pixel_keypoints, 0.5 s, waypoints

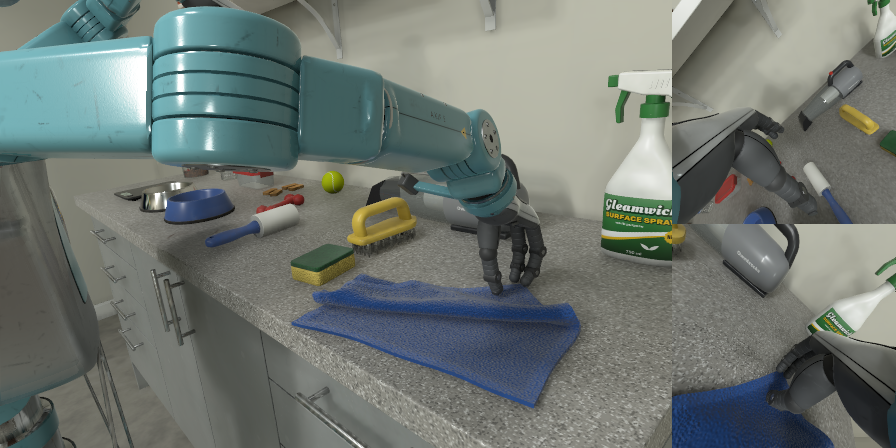R 232 74 603, 10 95 29, 83 -24 50, 30, tips 15 24 124, 21 69 125, 4 69 125. L -177 -279 798, 11 95 29, -77 26 -58, 96, tips 15 12 123, 21 -106 124, 4 -106 125. Camera 291, -11 -95 -29

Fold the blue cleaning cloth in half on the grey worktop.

R671459503660594507679579499t500504500i500495500m500495500 L389157500
